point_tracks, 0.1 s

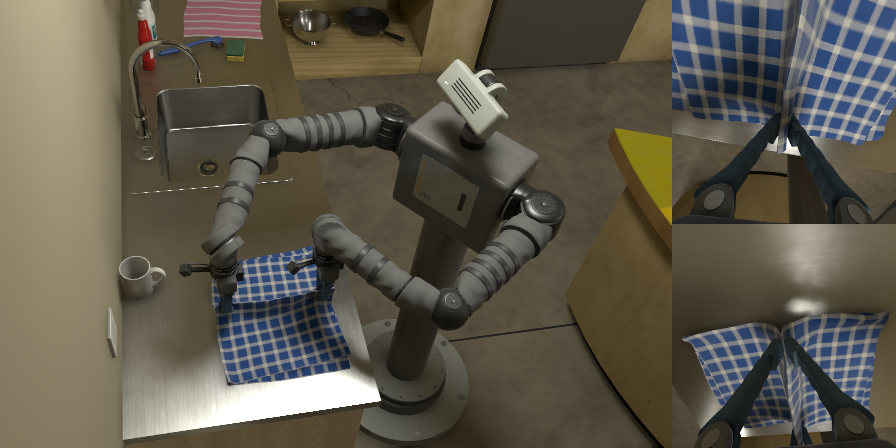R -283 210 1786, -9 65 75, -26 -74 62, 4. L -38 187 1859, -9 66 75, -26 -74 62, 2. Camera 1567, 8 -66 -75
0: (223.6, 276.8, 1.696)
1: (226.0, 308.3, 1.779)
2: (224.5, 300.9, 1.793)
10: (324.3, 265.3, 1.769)
11: (320.0, 289.5, 1.866)
12: (322.0, 296.1, 1.852)

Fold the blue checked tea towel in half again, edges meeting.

0: (224.0, 283.6, 1.717)
1: (226.5, 315.2, 1.798)
2: (224.7, 306.2, 1.816)
10: (322.0, 269.9, 1.780)
11: (317.3, 291.9, 1.881)
12: (320.2, 301.5, 1.861)
